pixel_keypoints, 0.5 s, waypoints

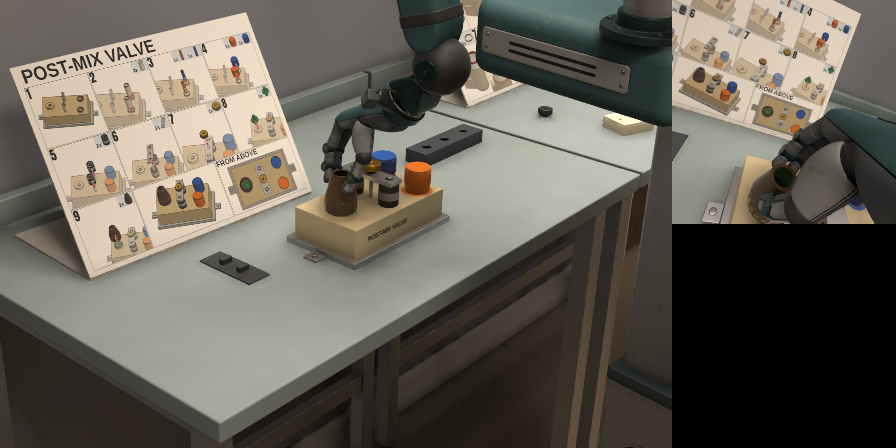R 6 -63 1577, -30 91 28, -48 -40 78, 29, tips 15 24 124, 21 67 125, 4 69 125. Base. Camera 731, 1 -90 -43

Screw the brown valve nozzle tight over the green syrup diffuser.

R524314498515446499493425501t500497500i500504500m500503500 B500500500
